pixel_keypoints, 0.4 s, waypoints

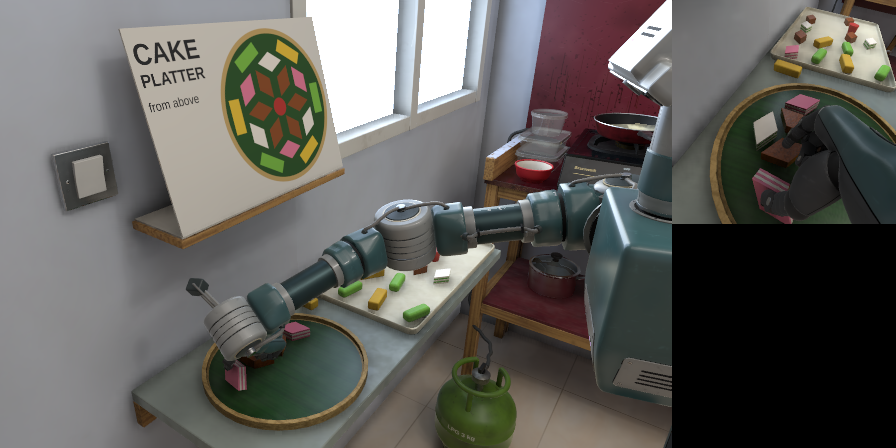R -171 240 944, -38 69 62, 58 -34 74, 35, tips 15 12 125, 15 81 125, 6 43 74, -10 40 66, -21 39 60. Base. Camera 666, 1 -91 -42

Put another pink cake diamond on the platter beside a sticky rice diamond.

R428634505399701507419679503t500500500i500500500m500501499l500500500 B500500500
